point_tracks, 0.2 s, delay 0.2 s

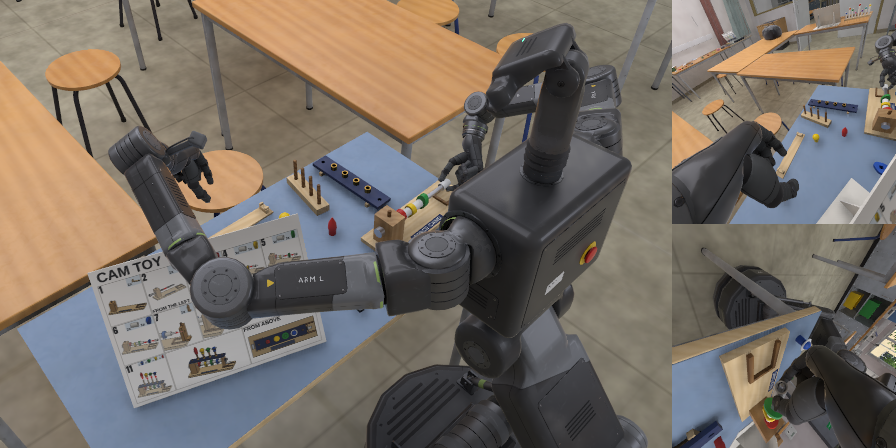R 294 -109 1598, -80 60 -8, 60 79 -8, 7, tips 15 32 124, 16 62 125, 7 45 62, -10 43 56, -22 42 51. L -263 -74 1230, 35 65 68, 3 71 -70, 23, tips 15 -21 124, 15 -73 125, 6 -43 74, -10 -40 66, -22 -39 60. Base. Camera 1878, 0 -70 -72
0: (480.9, 155.4, 1.608)
1: (442.6, 177.9, 1.599)
2: (448.9, 185.9, 1.597)
3: (0.015, 0.032, 0.124)
4: (0.016, 0.062, 0.125)
5: (0.007, 0.045, 0.062)
6: (-0.010, 0.043, 0.056)
7: (-0.022, 0.042, 0.051)
10: (175.7, 143.4, 1.149)
11: (205.3, 193.9, 1.215)
12: (207.7, 179.8, 1.245)
13: (0.015, -0.021, 0.124)
14: (0.015, -0.073, 0.125)
15: (0.006, -0.043, 0.074)
16: (-0.010, -0.040, 0.066)
17: (-0.022, -0.039, 0.060)
base: (0.000, 0.000, 0.000)

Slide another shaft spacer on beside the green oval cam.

0: (478.8, 157.2, 1.603)
1: (441.2, 180.7, 1.593)
2: (445.8, 186.7, 1.592)
3: (0.015, 0.042, 0.121)
4: (0.017, 0.052, 0.122)
7: (-0.022, 0.042, 0.050)
10: (175.9, 143.3, 1.148)
11: (205.5, 193.7, 1.215)
12: (207.9, 179.6, 1.245)
15: (0.006, -0.044, 0.073)
17: (-0.021, -0.039, 0.059)
